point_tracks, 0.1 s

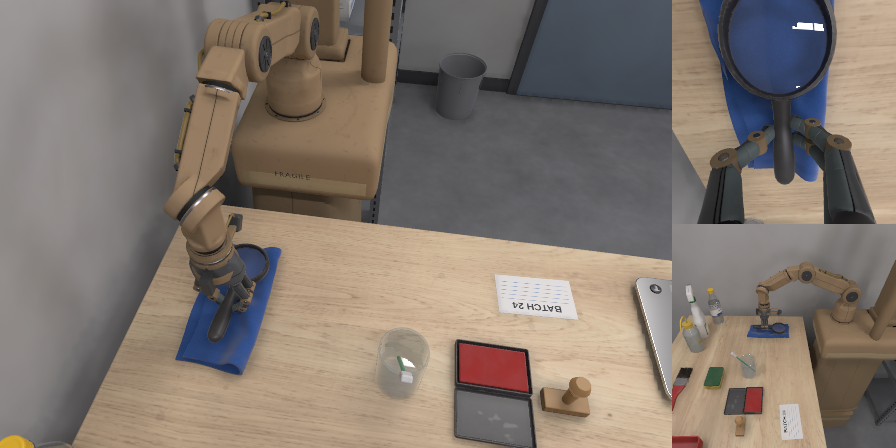R -168 120 748, 1 64 77, 98 13 -12, 12, tips 0 -15 121, 10 11 122, -10 12 122. Camera 695, 0 -64 -76
0: (212.4, 254.5, 0.656)
1: (218.6, 297.4, 0.750)
2: (238.1, 300.5, 0.746)
3: (0.000, -0.015, 0.121)
4: (0.010, 0.011, 0.122)
5: (-0.010, 0.012, 0.122)

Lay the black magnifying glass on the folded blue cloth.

0: (212.9, 255.8, 0.657)
1: (222.4, 299.2, 0.751)
2: (234.5, 301.1, 0.749)
3: (0.000, 0.016, 0.102)
4: (0.010, -0.015, 0.108)
5: (-0.010, -0.013, 0.109)
